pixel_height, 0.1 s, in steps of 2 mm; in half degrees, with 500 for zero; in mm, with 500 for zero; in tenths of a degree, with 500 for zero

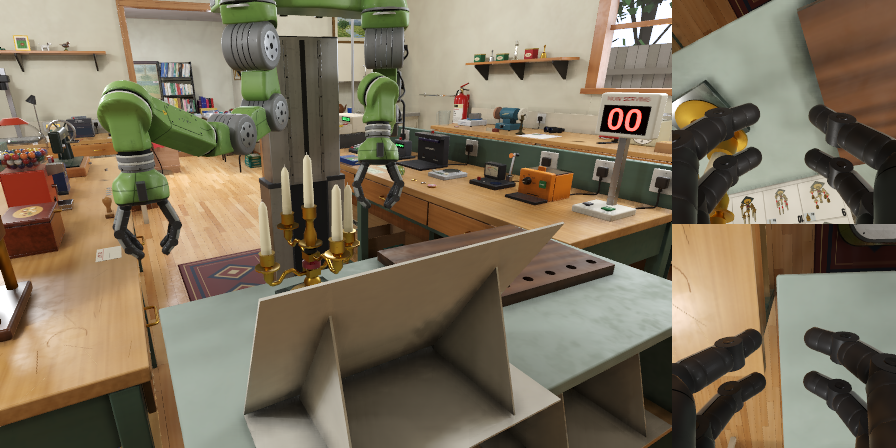R -356 292 721, 0 100 0, 89 0 45, 29, tips 18 -23 147, 18 22 147, -18 22 147, -18 -22 147. L 92 275 926, -2 97 -25, 100 2 3, 34, tips 19 25 147, 18 -25 147, -18 -25 146, -18 24 146. Base. Camera 1321, -1 33 94, 100 2 0

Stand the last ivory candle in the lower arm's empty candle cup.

R151245515500500500501t500500499i500500500m500500500r500500500 L391202520500500499501t500500500i500499500m500500500r500500500 B500500500
